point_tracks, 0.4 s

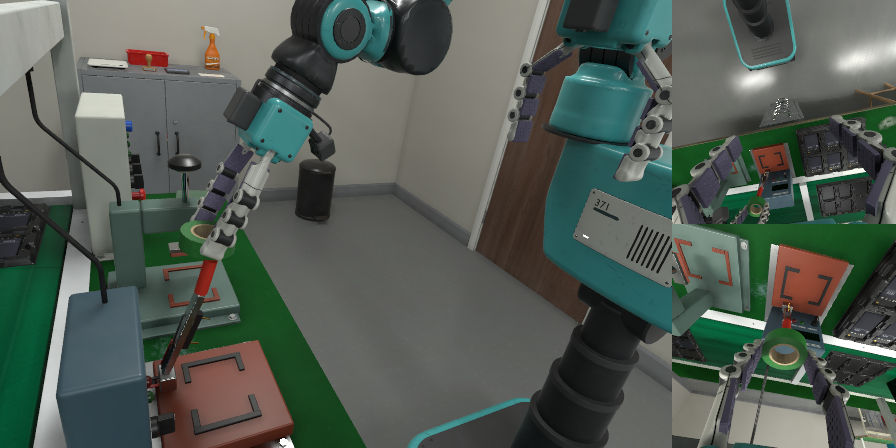R -142 4 481, -53 83 17, 43 43 -79, 59. L 234 -67 433, -12 90 42, 43 43 -80, 116. Camera 468, 12 -90 -42
0: (263.8, 135.7, 0.461)
1: (204.1, 212.6, 0.512)
2: (217.4, 243.2, 0.449)
10: (610.4, 29.5, 0.382)
11: (628.9, 180.9, 0.379)
12: (513.4, 139.2, 0.487)

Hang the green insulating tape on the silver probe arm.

0: (245.0, 184.3, 0.478)
1: (196.5, 258.2, 0.530)
2: (206.5, 288.4, 0.476)
10: (610.3, 29.5, 0.383)
11: (628.7, 180.9, 0.379)
12: (513.3, 139.3, 0.487)
